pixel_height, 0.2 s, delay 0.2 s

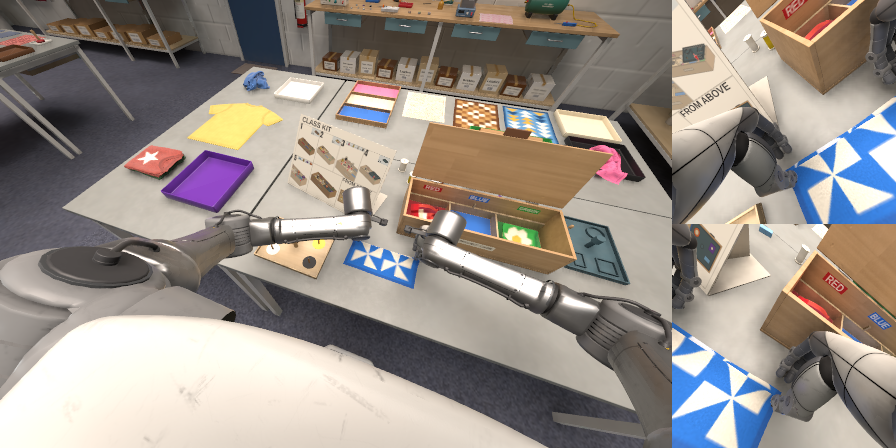R 283 698 372, -10 96 -26, 35 27 89, 26, tips 15 29 134, 25 72 135, 7 72 135, -12 72 131. L 91 698 447, -10 96 -25, -35 -27 -90, 26, tips 15 -29 134, 25 -72 135, 7 -72 135, -11 -72 131. Base. Head 20 54. Camera 742, 0 82 58, 100 0 0

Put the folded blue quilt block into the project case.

R418248069510500496501t500500501i500500500m500500500r500500500 L360230069509500496501t500501500i500500500m500500500r500500500 B500500500
